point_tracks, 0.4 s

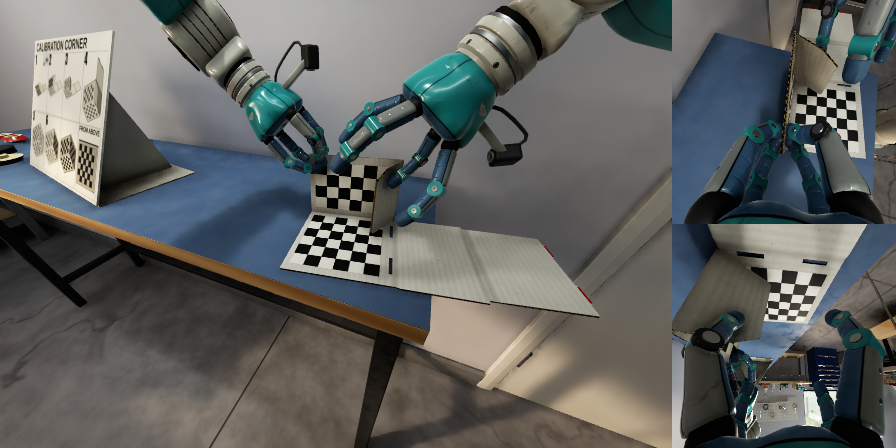R 44 -59 263, -64 58 50, -61 1 -79, 111, tips 0 -61 123, 63 0 123, 0 63 123, -63 0 123. L -27 -99 360, 66 66 35, 46 2 -89, 1, tips 0 8 121, 6 0 122, 0 -6 122, -9 0 122. Base. Head 3 36. Camera 1040, 0 -81 -58
0: (468.6, 80.1, 0.202)
1: (395.2, 180.5, 0.314)
2: (339.5, 161.3, 0.211)
3: (0.000, -0.061, 0.123)
4: (0.063, 0.000, 0.123)
5: (0.000, 0.063, 0.123)
6: (-0.063, 0.000, 0.123)
10: (260.2, 97.6, 0.318)
11: (320.9, 160.2, 0.351)
12: (315.8, 163.1, 0.370)
13: (0.000, 0.008, 0.121)
14: (0.006, 0.000, 0.122)
15: (0.000, -0.006, 0.122)
16: (-0.009, 0.000, 0.122)
base: (0.000, 0.000, 0.000)
head: (0.051, 0.620)

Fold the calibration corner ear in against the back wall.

0: (448.6, 81.2, 0.212)
1: (383.8, 178.0, 0.323)
2: (326.5, 158.7, 0.221)
3: (0.000, -0.059, 0.124)
10: (260.6, 104.0, 0.321)
11: (320.4, 165.7, 0.355)
12: (315.5, 168.2, 0.373)
13: (0.001, -0.013, 0.106)
14: (-0.027, -0.002, 0.090)
15: (0.002, 0.030, 0.084)
16: (0.025, -0.002, 0.091)
